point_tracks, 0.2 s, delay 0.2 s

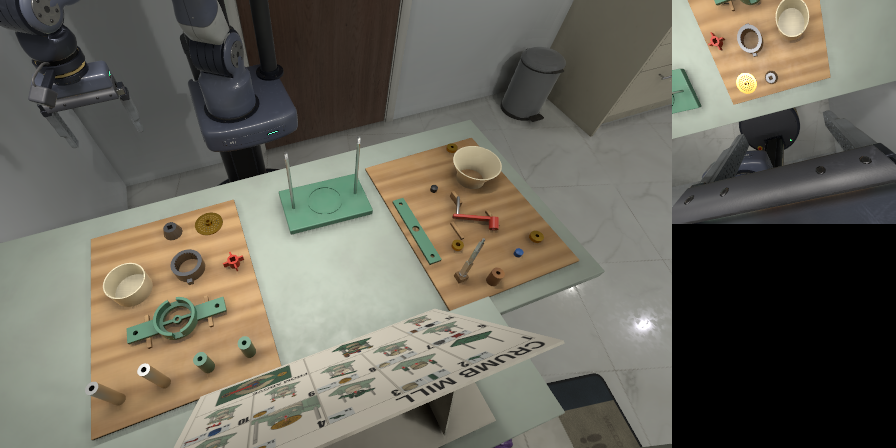R -431 -172 692, 0 58 81, -93 30 -22, 105. Base. Camera 1582, 0 -58 -82
0: (67.2, 72.5, 0.594)
1: (139.6, 123.0, 0.706)
2: (68.5, 139.6, 0.678)
base: (0.000, 0.000, 0.000)

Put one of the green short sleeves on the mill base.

0: (92.8, 93.7, 0.598)
1: (156.8, 147.5, 0.700)
2: (89.7, 162.2, 0.670)
